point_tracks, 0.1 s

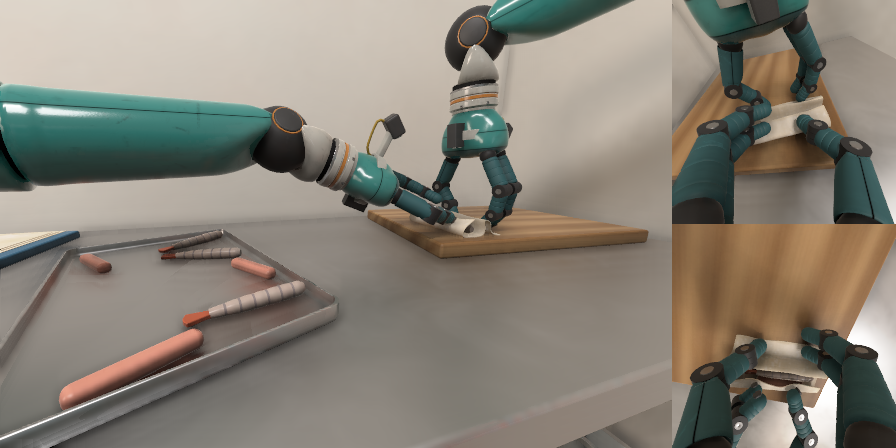R 204 -13 401, 10 97 24, 51 16 -85, 38, tips 0 -28 146, 12 27 146, -12 27 146. L 144 -21 379, 89 32 34, 18 44 -88, 28, tips 0 23 146, 12 -22 147, -12 -22 147. Base. Head -18 12. Camera 958, 0 -98 -21
0: (471.3, 131.4, 0.372)
1: (452.4, 211.9, 0.425)
2: (488.2, 216.9, 0.376)
3: (0.000, -0.028, 0.146)
4: (0.012, 0.027, 0.146)
5: (-0.012, 0.027, 0.146)
10: (363.9, 177.1, 0.339)
11: (443.9, 215.2, 0.358)
12: (426.9, 202.2, 0.400)
13: (0.000, 0.023, 0.146)
14: (0.012, -0.022, 0.147)
15: (-0.012, -0.022, 0.147)
base: (0.000, 0.000, 0.000)
head: (-0.313, 0.209)

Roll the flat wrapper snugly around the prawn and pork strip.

0: (471.3, 131.0, 0.372)
1: (452.4, 211.6, 0.425)
2: (488.3, 216.5, 0.376)
5: (-0.012, 0.027, 0.147)
10: (364.0, 177.3, 0.339)
11: (444.1, 215.5, 0.358)
12: (426.8, 202.2, 0.401)
13: (0.000, 0.024, 0.146)
